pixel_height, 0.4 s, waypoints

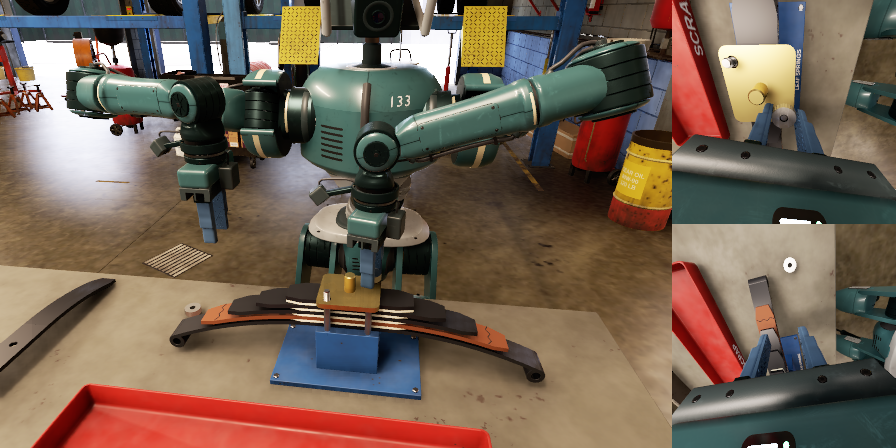R -200 326 636, 0 100 0, 13 0 99, 40. L 57 378 580, 0 100 0, 37 0 93, 31. Base. Camera 540, 0 45 89, 100 0 0

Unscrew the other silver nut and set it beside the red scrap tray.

R215228214 L370272162500594500515 B500500500
